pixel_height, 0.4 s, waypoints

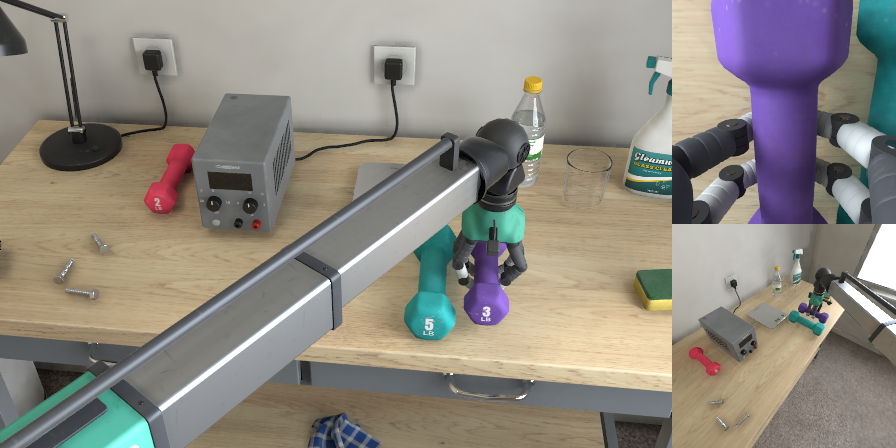R 212 849 953, -1 100 0, -99 -1 14, 21, tips 19 -18 145, 18 19 145, -18 19 145, -18 -17 145. Camera 895, -2 61 79, 100 3 0

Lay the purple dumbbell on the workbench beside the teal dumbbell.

R485280037500500499485t500529484i500456473m500457472r500540475
